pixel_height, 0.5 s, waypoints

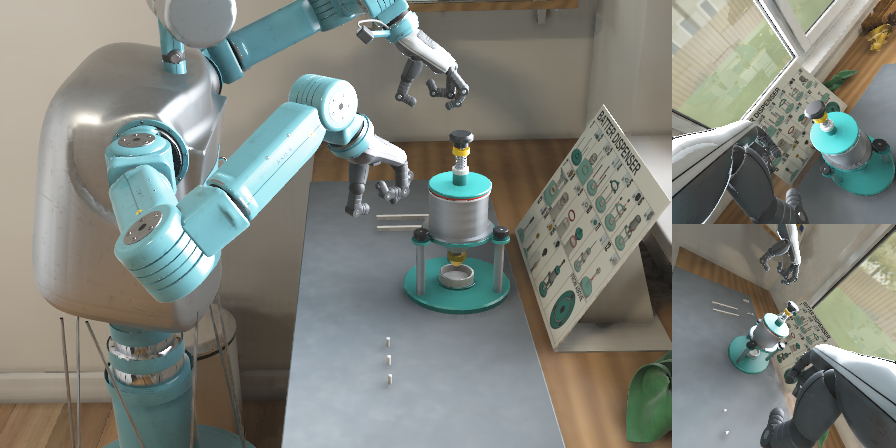R 46 595 1233, 1 100 0, 79 -1 61, 25, tips 17 19 106, 17 74 108, 6 43 74. L 148 559 1560, -3 100 2, -97 -4 24, 32, tips 16 -14 108, 16 -79 109, 6 -43 74. Base. Camera 865, -1 45 89, 100 3 0

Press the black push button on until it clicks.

R376210271500499501499t500500500i500499500m499500499 L401095290499526499501t499501501i500500500m500500500 B500500500
